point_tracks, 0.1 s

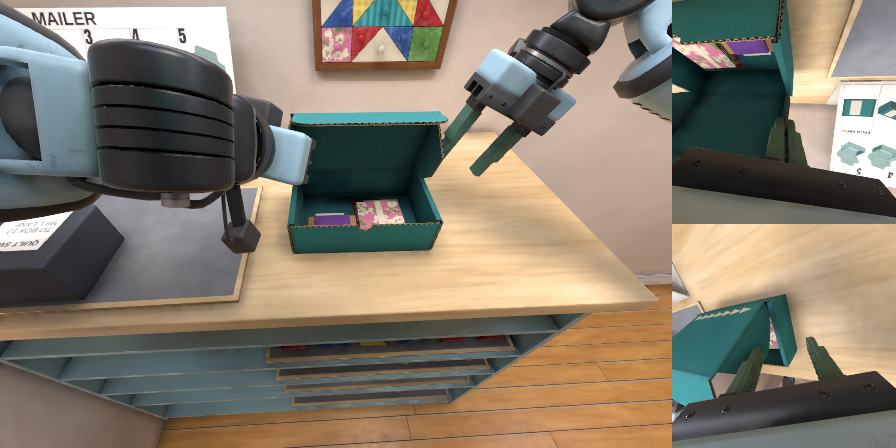R 183 -95 382, -41 65 64, 91 26 32, 60. L -69 -92 359, 14 -17 98, -96 -26 9, 2. Base. Head -3 46. Camera 1180, 0 -70 -72
0: (534.7, 73.9, 0.305)
1: (439.1, 147.8, 0.369)
2: (480.8, 166.5, 0.395)
10: (242.2, 145.3, 0.242)
11: (276.8, 153.5, 0.360)
12: (292.1, 157.2, 0.358)
base: (0.000, 0.000, 0.000)
head: (-0.051, 0.800)

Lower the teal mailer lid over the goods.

0: (534.2, 73.2, 0.304)
1: (438.2, 147.3, 0.368)
2: (480.1, 166.3, 0.394)
10: (256.3, 148.5, 0.241)
11: (280.9, 154.8, 0.359)
12: (295.5, 156.9, 0.358)
